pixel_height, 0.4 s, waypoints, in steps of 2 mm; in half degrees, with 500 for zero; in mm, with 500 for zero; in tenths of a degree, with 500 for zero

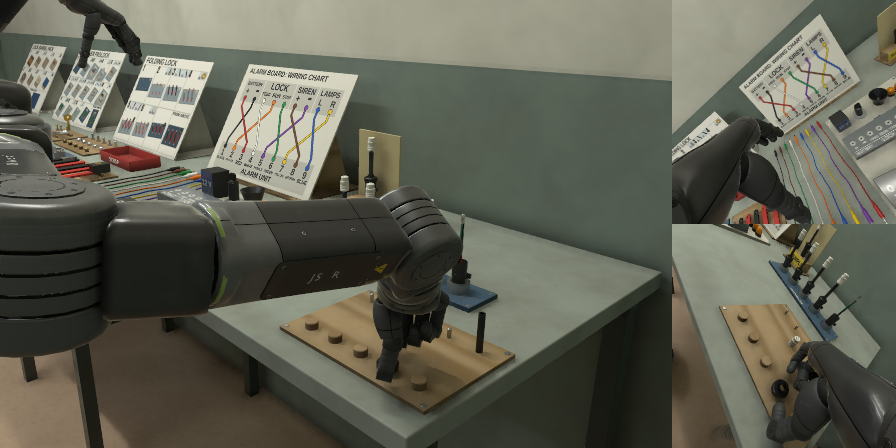R 61 380 621, -7 100 2, 22 0 98, 28, tips 16 17 107, 17 77 108, 6 43 74, -10 40 66, -22 39 60. L -467 92 1320, 0 100 0, -74 0 -68, 96, tips 15 12 123, 21 -106 124, 4 -106 125, -13 -107 122, -28 -104 102. Base. Camera 1197, 0 32 95, 100 0 0

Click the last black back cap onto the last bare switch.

R387358411502505511499t501501500i500500500m500500500l500500500 L110060552 B500500500
